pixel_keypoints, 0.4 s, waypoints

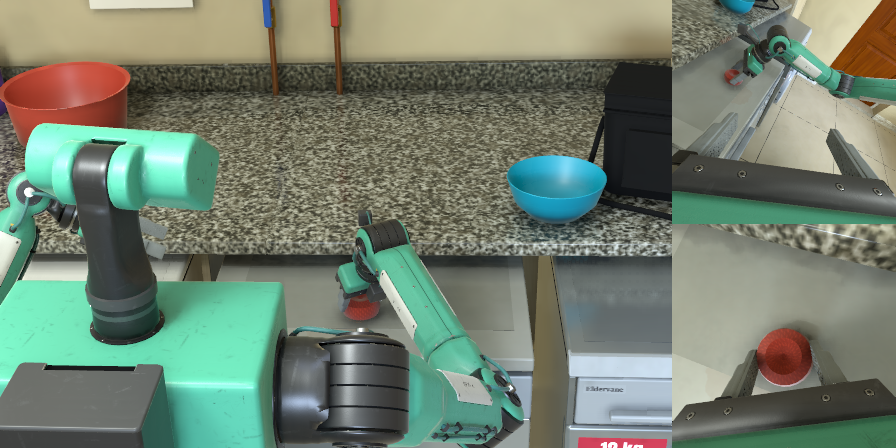R 45 138 2018, -16 51 85, 92 -24 32, 62. L -282 26 1749, 91 35 21, 13 24 -96, 110. Camera 1119, -5 -88 -48

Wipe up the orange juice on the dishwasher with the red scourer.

R577555495545609496580594494 L250483500322539500323508500
